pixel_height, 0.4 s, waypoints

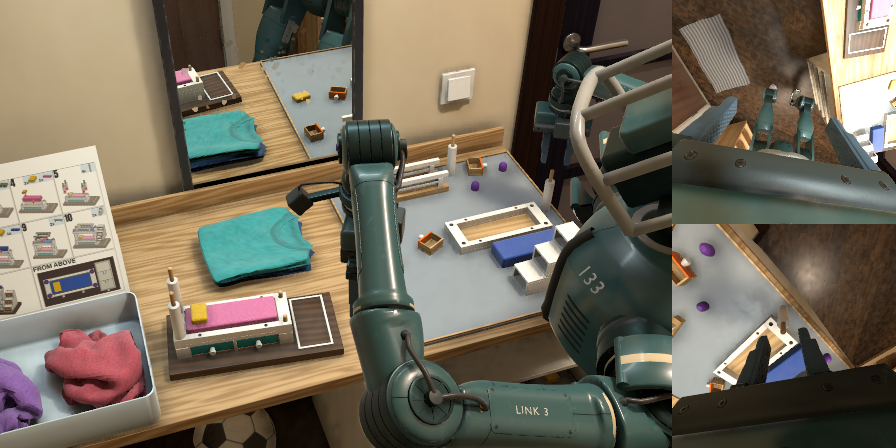R 447 1054 1431, 0 100 0, 98 0 -21, 36. L 29 770 787, 0 100 0, 21 0 98, 110. Base. Camera 1205, -1 65 76, 100 1 0

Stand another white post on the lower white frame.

R548186072500500500500 L366276435 B500500500
